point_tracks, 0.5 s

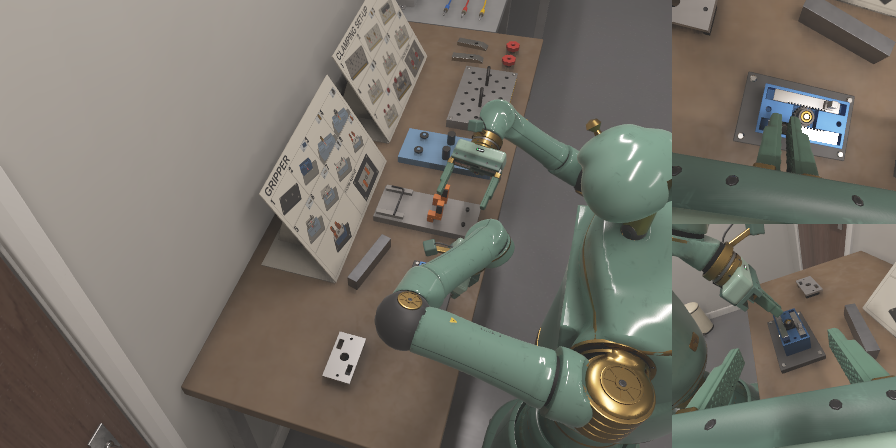R 278 -61 1399, -43 88 -21, -87 -34 36, 90. L 208 132 1354, -38 46 80, 34 -74 58, 7. Base. Camera 1219, -7 -65 -76
0: (482.1, 148.8, 1.424)
1: (485.0, 203.4, 1.379)
2: (438.1, 187.2, 1.419)
10: (462.8, 261.9, 1.258)
11: (433.8, 279.9, 1.362)
12: (430.6, 290.1, 1.346)
base: (0.000, 0.000, 0.000)

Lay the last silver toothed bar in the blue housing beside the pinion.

0: (482.1, 148.8, 1.424)
1: (485.0, 203.5, 1.379)
2: (438.1, 187.3, 1.419)
10: (462.5, 263.6, 1.262)
11: (433.2, 282.7, 1.364)
12: (430.9, 290.2, 1.352)
